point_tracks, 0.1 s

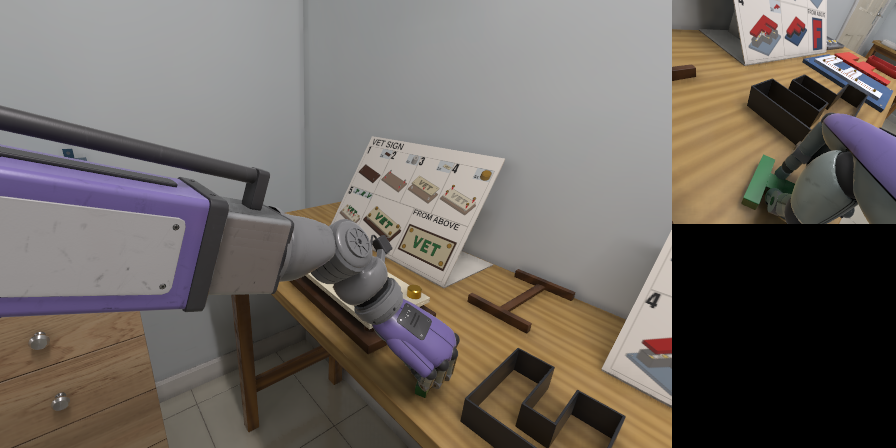R 134 209 503, 15 79 59, 85 21 -49, 0, tips 15 35 122, 16 60 122, 7 33 80, -8 30 73, -17 31 64. Base. Camera 391, 2 -93 -36
0: (428.5, 314.1, 0.432)
1: (420.9, 364.4, 0.508)
2: (434.4, 370.2, 0.498)
3: (0.015, 0.035, 0.122)
4: (0.016, 0.060, 0.122)
5: (0.007, 0.033, 0.080)
6: (-0.008, 0.030, 0.073)
7: (-0.017, 0.031, 0.064)
base: (0.000, 0.000, 0.000)

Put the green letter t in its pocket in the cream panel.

0: (428.6, 314.1, 0.432)
1: (420.9, 364.4, 0.508)
2: (434.4, 370.1, 0.498)
3: (0.018, 0.054, 0.114)
4: (0.019, 0.043, 0.117)
5: (0.007, 0.032, 0.076)
6: (-0.008, 0.029, 0.069)
7: (-0.016, 0.030, 0.060)
